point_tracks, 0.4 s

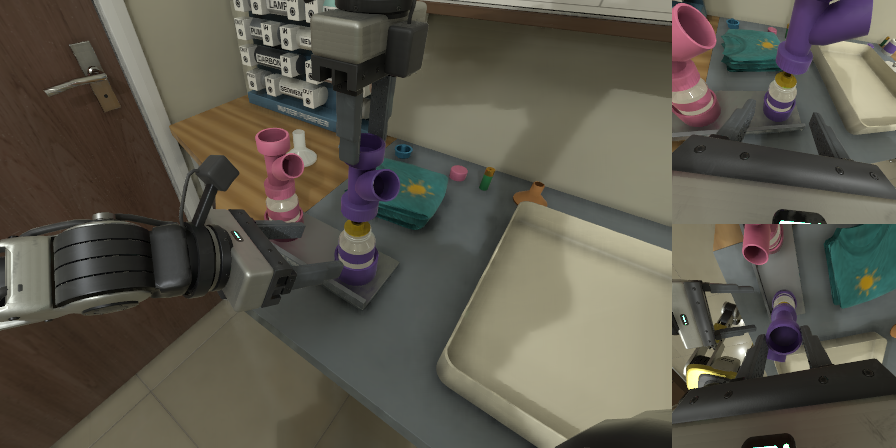R 31 -91 340, 0 73 68, 60 -54 58, 45. L -30 31 389, 71 -1 70, 60 54 -60, 74. Base. Head -21 43. Camera 395, 0 -73 -68
0: (372.6, 7.5, 0.258)
1: (345.7, 152.1, 0.321)
2: (378.7, 129.0, 0.359)
10: (217.2, 256.1, 0.305)
11: (333.5, 271.5, 0.361)
12: (291.9, 227.4, 0.417)
base: (0.000, 0.000, 0.000)
head: (-0.367, 0.751)

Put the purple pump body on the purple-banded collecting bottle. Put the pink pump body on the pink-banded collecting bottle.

0: (372.6, 7.3, 0.257)
1: (348.5, 150.0, 0.323)
2: (376.4, 130.5, 0.355)
10: (235.9, 259.4, 0.330)
11: (343.5, 273.0, 0.382)
12: (304.4, 229.1, 0.439)
